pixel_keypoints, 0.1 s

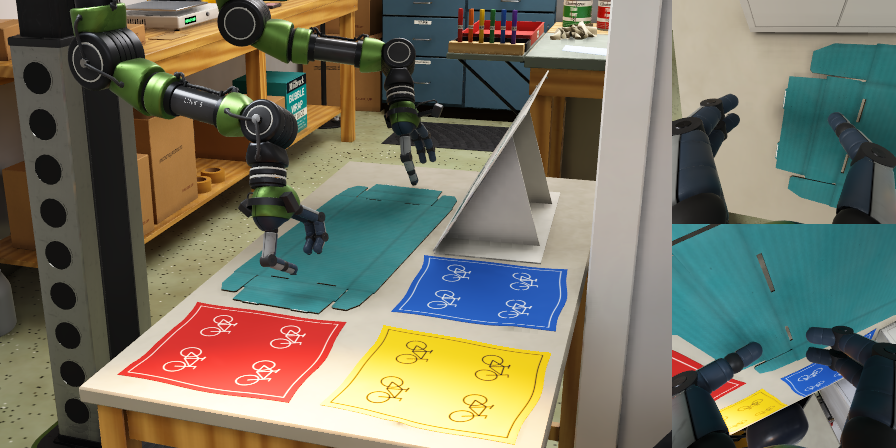R -51 65 1551, 42 83 36, 53 -55 64, 43, tips 0 -30 129, 12 29 130, -12 29 130. L 183 -124 2033, 32 88 35, -33 45 -83, 100, tips 0 59 146, 12 -57 147, -12 -58 146. Base. Camera 621, -1 -94 -34

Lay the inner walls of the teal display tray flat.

R450480476474590475491553482t500500500i500500500m500500500 L579335507591428506605392508t500499500i500500500m500500500 B500500500
